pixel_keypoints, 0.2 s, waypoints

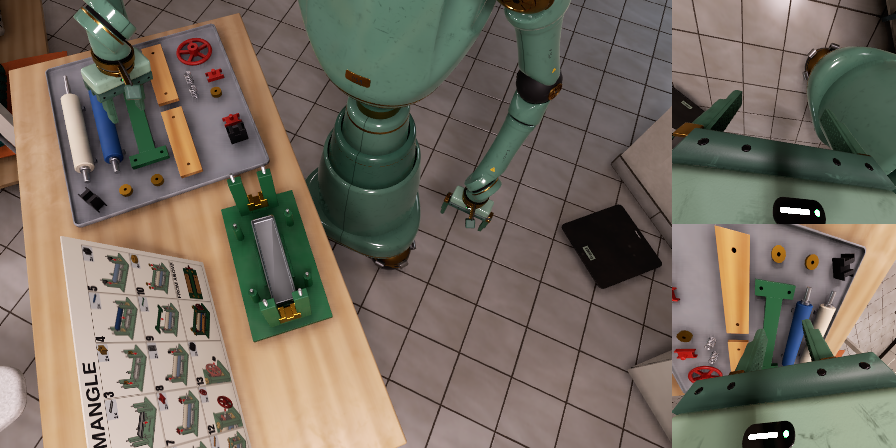R -425 -232 930, -23 47 85, -67 56 -49, 50. L 380 -18 1379, -1 42 91, -88 -44 20, 110. Base. Camera 1765, 1 -42 -91

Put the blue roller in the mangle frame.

R229262580273314566242329591 L635462499605476500644504500 B500500500
